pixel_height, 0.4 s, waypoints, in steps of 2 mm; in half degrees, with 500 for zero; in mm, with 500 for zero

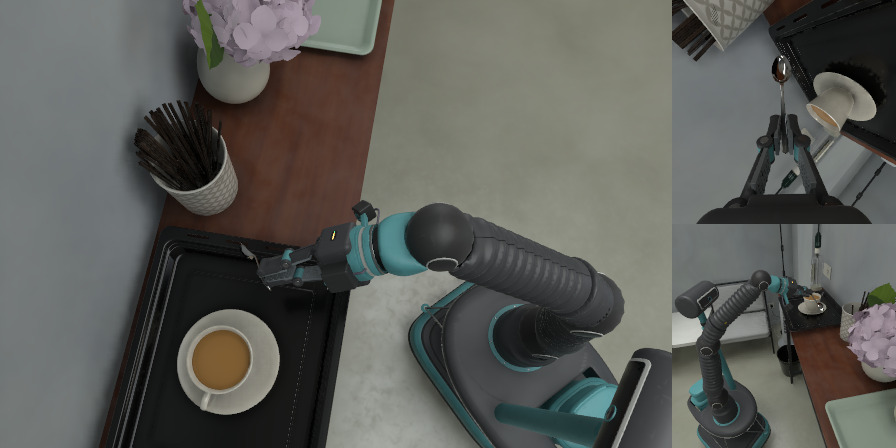R -86 739 137, -89 44 -10, 41 71 -57, 7. Camera 1909, 0 96 27, 100 0 0

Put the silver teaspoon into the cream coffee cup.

R267291598470501507493
